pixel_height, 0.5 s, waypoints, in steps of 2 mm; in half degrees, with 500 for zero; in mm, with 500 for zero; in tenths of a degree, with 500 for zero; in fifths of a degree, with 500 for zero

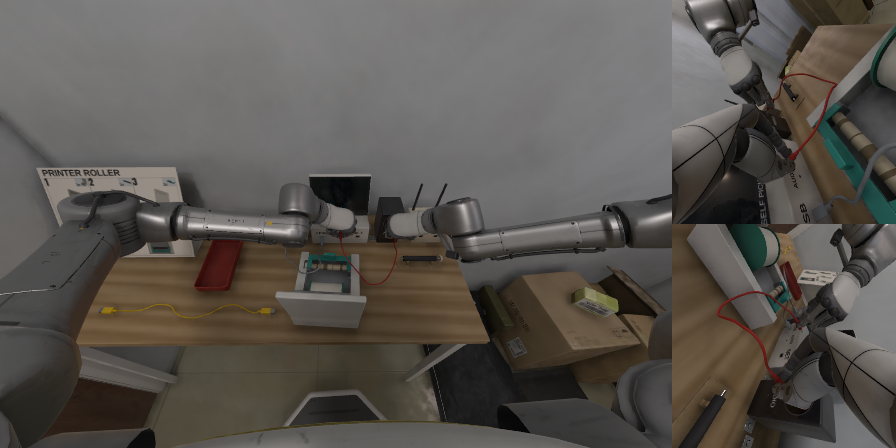R 184 565 454, 4 88 48, -100 0 7, 0, tips 17 39 134, 17 60 136, 7 48 68, -11 46 60. L 15 559 455, 0 93 37, -100 0 -1, 0, tips 17 -40 134, 17 -60 136, 7 -49 68, -11 -47 60. Base. Head -3 48. Camera 1521, 0 75 67, 100 0 0

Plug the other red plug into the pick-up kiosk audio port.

R393236474t505515495i503485494m500500500r500499501 L340235477501499501501t500491497i501508497m500501500r500501500 B500499500
